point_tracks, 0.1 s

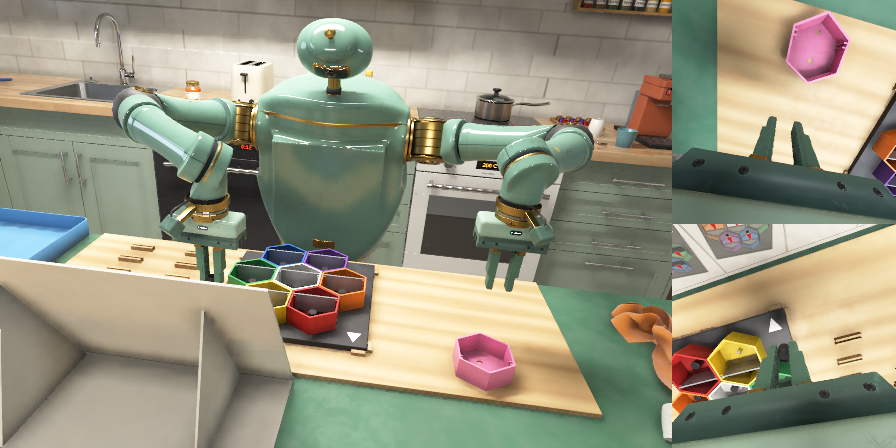R -214 92 803, -6 90 43, -98 -13 14, 15. L 283 101 805, -6 90 42, -99 -11 9, 22. Base. Camera 531, 6 -90 -42
0: (207.4, 213.0, 0.751)
1: (220.7, 277.8, 0.800)
2: (201.7, 274.8, 0.805)
10: (513.6, 218.1, 0.754)
11: (486.0, 279.6, 0.807)
12: (510.7, 282.4, 0.803)
base: (0.000, 0.000, 0.000)

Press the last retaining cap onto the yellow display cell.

0: (239.6, 217.1, 0.753)
1: (246.7, 281.0, 0.803)
2: (235.6, 279.4, 0.805)
10: (513.6, 218.0, 0.754)
11: (486.0, 279.4, 0.807)
12: (510.7, 282.3, 0.803)
